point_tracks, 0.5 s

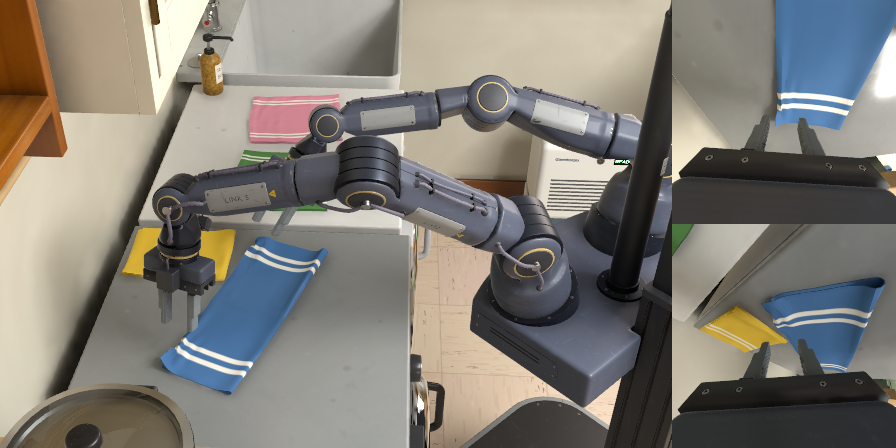R -132 -3 1752, -51 84 16, 76 53 -36, 40. L -265 161 1528, -7 90 43, 92 23 -33, 40. Camera 1117, -1 -80 -60
0: (298.0, 168.8, 1.732)
1: (255.6, 213.5, 1.762)
2: (278.3, 229.8, 1.741)
10: (178.4, 255.7, 1.475)
11: (193.7, 323.0, 1.518)
12: (163.4, 313.6, 1.537)

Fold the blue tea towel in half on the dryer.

0: (316.2, 181.5, 1.711)
1: (291.7, 239.0, 1.729)
2: (300.8, 242.7, 1.722)
10: (169.5, 272.8, 1.458)
11: (180.4, 332.4, 1.519)
12: (169.3, 328.9, 1.526)
